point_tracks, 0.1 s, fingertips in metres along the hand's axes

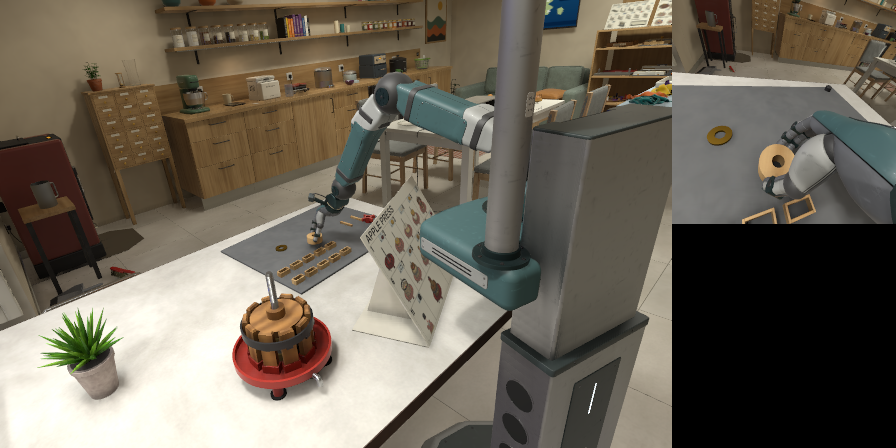R -72 39 1383, -33 91 24, -12 -29 95, 46, tips 15 16 124, 23 76 126, 7 76 125. Base. Camera 656, -9 -90 -42
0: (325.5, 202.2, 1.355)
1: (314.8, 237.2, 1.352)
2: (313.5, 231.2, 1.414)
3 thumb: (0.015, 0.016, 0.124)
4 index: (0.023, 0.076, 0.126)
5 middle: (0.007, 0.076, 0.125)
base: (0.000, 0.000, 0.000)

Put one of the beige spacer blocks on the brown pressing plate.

0: (324.4, 195.4, 1.332)
1: (313.6, 230.5, 1.336)
2: (312.4, 226.0, 1.384)
3 thumb: (0.016, 0.031, 0.122)
4 index: (0.023, 0.067, 0.124)
5 middle: (0.007, 0.068, 0.124)
